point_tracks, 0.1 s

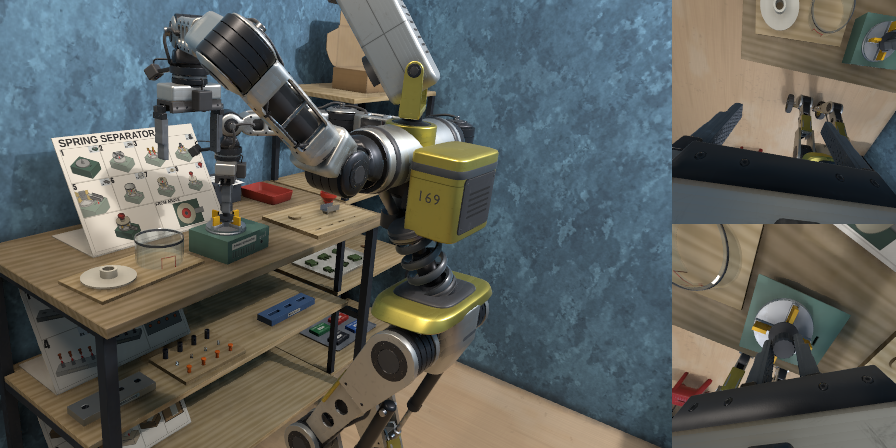R -274 -46 1434, -8 94 33, -6 -33 94, 28. L -275 -142 1075, -8 94 33, 61 -22 76, 110. Base. Camera 573, 8 -94 -33
0: (226.6, 158.2, 1.394)
1: (224.8, 207.8, 1.411)
2: (227.0, 202.0, 1.457)
10: (188.8, 82.9, 1.035)
11: (215.9, 144.2, 1.124)
12: (160.1, 152.1, 1.026)
base: (0.000, 0.000, 0.000)

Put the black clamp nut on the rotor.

0: (226.6, 159.5, 1.395)
1: (225.0, 208.4, 1.417)
2: (226.7, 203.8, 1.453)
